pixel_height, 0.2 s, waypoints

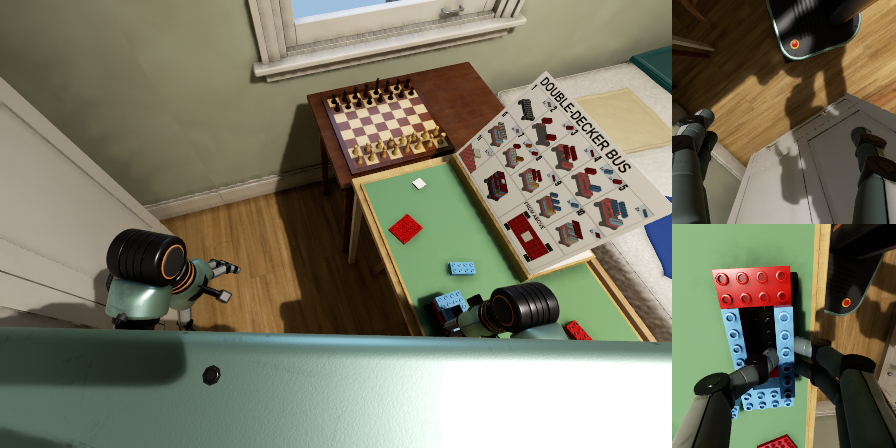R 273 716 106, -8 100 1, -95 -7 -31, 9, tips 0 -12 145, 12 14 146, -12 14 146. L -253 620 149, 0 100 0, -38 0 -92, 126, tips 0 75 145, 12 -74 147, -12 -74 147. Base. Camera 817, 0 89 46, 100 0 0

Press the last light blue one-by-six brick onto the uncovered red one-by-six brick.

R456328095497500499491t500527485i500475488m500475488 L211298197 B500500500
